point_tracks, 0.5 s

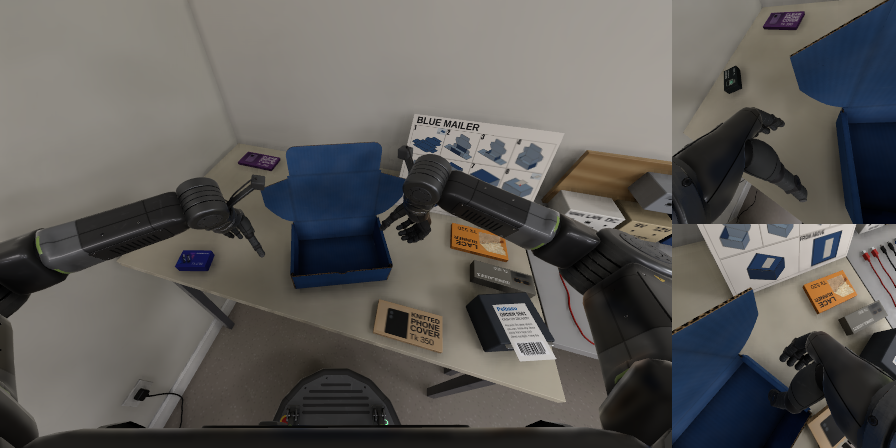R 153 11 631, -50 49 72, 84 8 53, 47, tips 15 15 124, 21 77 125, 4 78 125, -13 78 122, -27 80 109. L -214 44 616, 31 69 65, 52 45 -72, 96, tips 15 12 123, 21 -102 125, 4 -106 126, -13 -106 122, -28 -102 104. Base. Head 0 49. Camera 1410, 0 -64 -76
0: (427.0, 202.3, 0.545)
1: (382.9, 226.0, 0.613)
2: (400.8, 227.8, 0.648)
3: (0.015, 0.015, 0.124)
4: (0.021, 0.077, 0.125)
5: (0.004, 0.078, 0.125)
6: (-0.013, 0.078, 0.122)
7: (-0.027, 0.080, 0.109)
10: (225.4, 206.0, 0.538)
11: (259.9, 251.8, 0.574)
12: (247.8, 229.5, 0.658)
13: (0.015, 0.012, 0.123)
14: (0.021, -0.102, 0.125)
15: (0.004, -0.106, 0.126)
16: (-0.013, -0.106, 0.122)
17: (-0.028, -0.102, 0.104)
base: (0.000, 0.000, 0.000)
head: (-0.002, 0.849)

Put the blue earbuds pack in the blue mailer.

0: (426.9, 202.3, 0.544)
1: (382.8, 226.0, 0.612)
2: (400.7, 227.8, 0.648)
10: (206.8, 204.3, 0.544)
11: (215.0, 258.3, 0.575)
12: (238.1, 227.6, 0.663)
13: (0.015, 0.012, 0.124)
14: (0.021, -0.106, 0.124)
16: (-0.013, -0.107, 0.122)
17: (-0.028, -0.104, 0.102)
head: (0.000, 0.848)
